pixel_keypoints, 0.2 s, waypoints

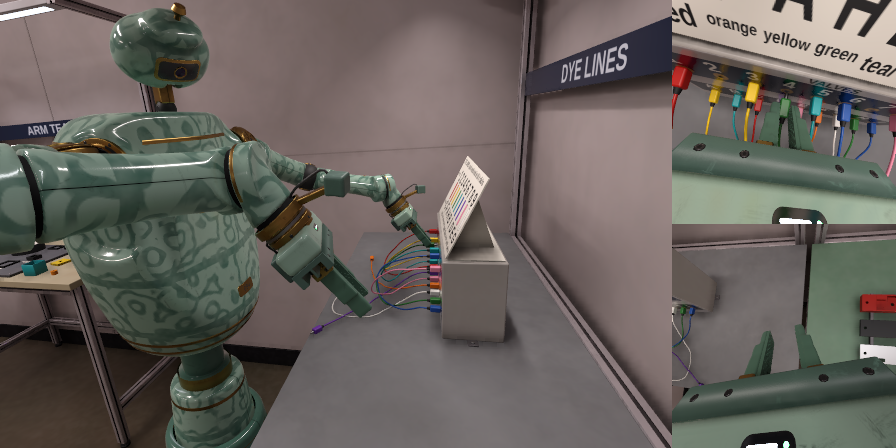R 29 95 459, 67 71 23, 3 29 -96, 30. L 272 50 1070, 65 75 7, -24 29 -93, 13. Base. Camera 528, -8 -96 -28

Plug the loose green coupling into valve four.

R457511500 L565478498591525504591522493 B500500500
